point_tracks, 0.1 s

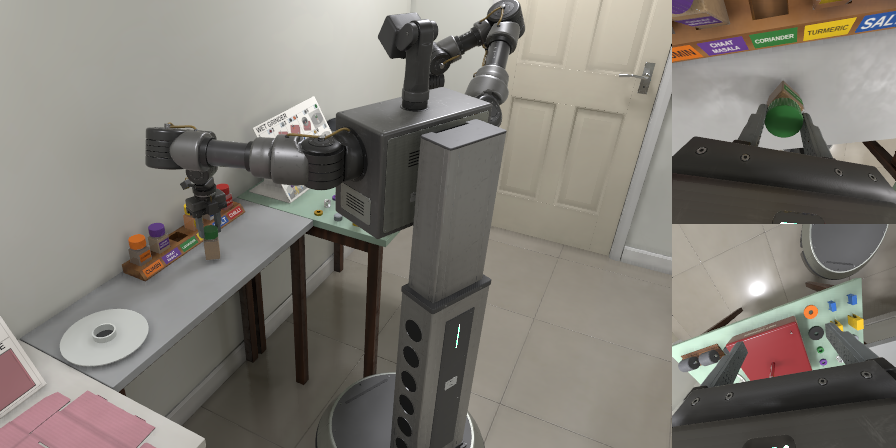R 298 -278 1918, -1 86 51, -59 41 -70, 110. L -386 21 1734, 0 86 51, 77 -32 55, 45. Base. Camera 996, 0 -86 -51
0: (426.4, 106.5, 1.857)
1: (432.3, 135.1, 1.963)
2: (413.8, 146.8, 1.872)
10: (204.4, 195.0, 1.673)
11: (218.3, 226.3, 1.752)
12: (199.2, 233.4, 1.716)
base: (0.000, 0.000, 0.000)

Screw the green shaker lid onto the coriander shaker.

10: (204.4, 195.0, 1.673)
11: (213.4, 225.7, 1.756)
12: (204.1, 234.0, 1.713)
